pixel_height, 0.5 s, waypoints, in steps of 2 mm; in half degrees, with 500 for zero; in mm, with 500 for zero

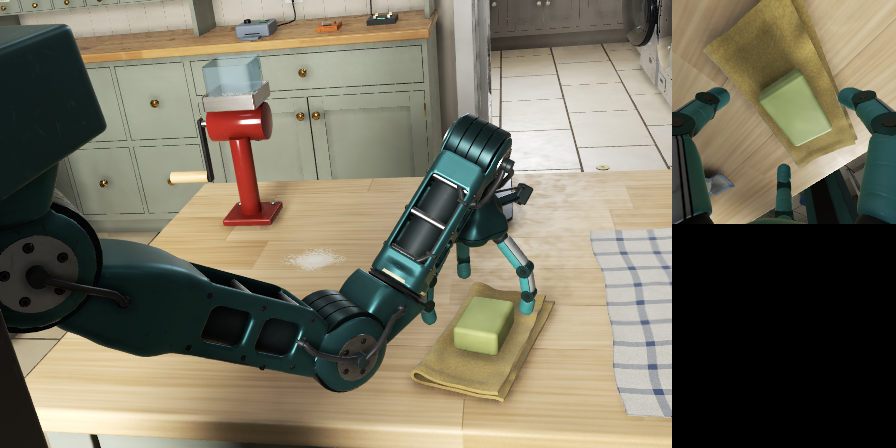R 126 518 863, 0 100 0, 1 0 -100, 126, tips 0 -71 153, 62 36 152, -61 36 152. Camera 1466, -5 41 91, 99 11 0

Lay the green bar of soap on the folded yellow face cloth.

R498233512499513500501t500500500i500500500m500500500
